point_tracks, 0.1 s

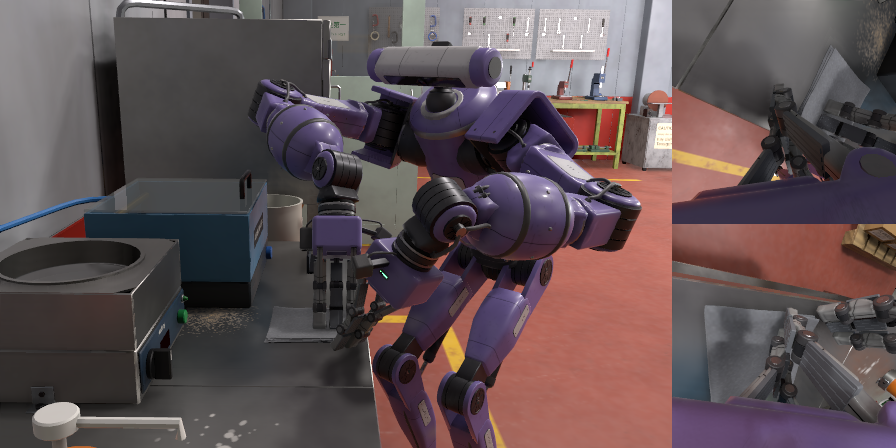R 0 155 1012, -1 98 -18, 1 -18 -98, 0. L 26 170 935, -48 76 43, -61 -64 46, 0. Camera 425, 1 -97 -25
0: (335.7, 245.3, 1.034)
1: (335.2, 318.6, 1.022)
2: (335.3, 318.2, 1.002)
10: (393.7, 278.7, 0.883)
11: (347.9, 331.8, 0.940)
12: (356.2, 341.5, 0.931)

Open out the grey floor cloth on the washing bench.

0: (335.5, 246.2, 1.035)
1: (334.9, 319.5, 1.023)
2: (335.0, 319.2, 1.003)
10: (387.6, 276.8, 0.891)
11: (342.4, 329.5, 0.948)
12: (350.7, 339.2, 0.938)
